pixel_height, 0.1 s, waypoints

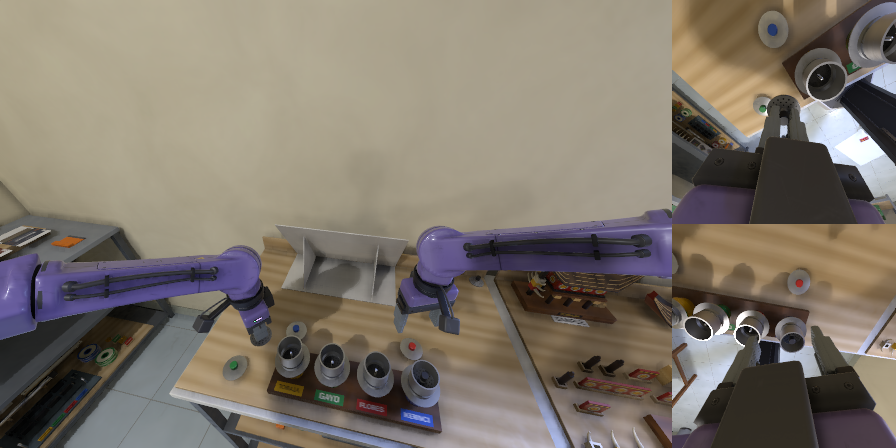R 178 469 290, 0 100 0, 98 0 18, 74. L -181 522 300, -1 100 1, 58 1 -81, 14. Base. Camera 714, 0 58 81, 100 0 0

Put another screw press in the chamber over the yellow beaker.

R416320245500499500500 L284337187500472499486 B500500500
